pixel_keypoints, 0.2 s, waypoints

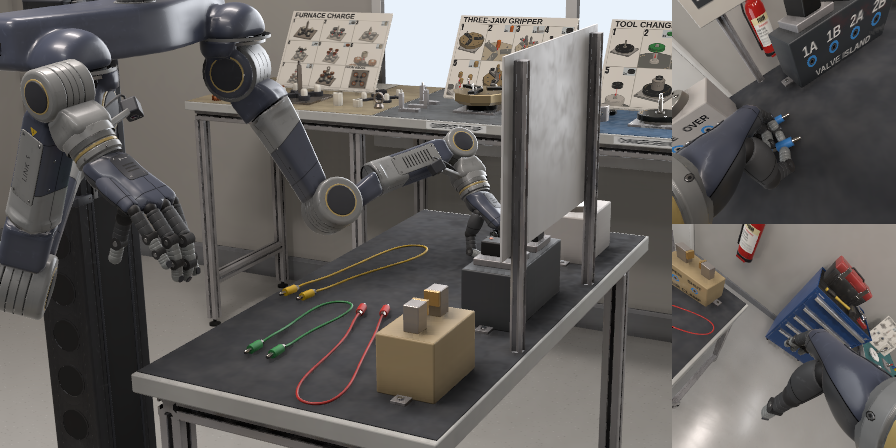R -226 45 1376, 3 96 28, 87 12 -49, 96, tips 15 -12 123, 21 106 124, 4 106 125, -13 107 122, -28 104 102. L 282 77 2111, -14 99 8, -76 -16 62, 1, tips 18 -35 105, 19 -57 106, 6 -43 71, -10 -40 63, -21 -39 57. Base. Camera 1519, -3 -96 -28

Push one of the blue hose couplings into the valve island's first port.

R309412500281544500354563500 L656441496643535495650537496t501488494i502511495m500500498r500500497l501500498 B500500500
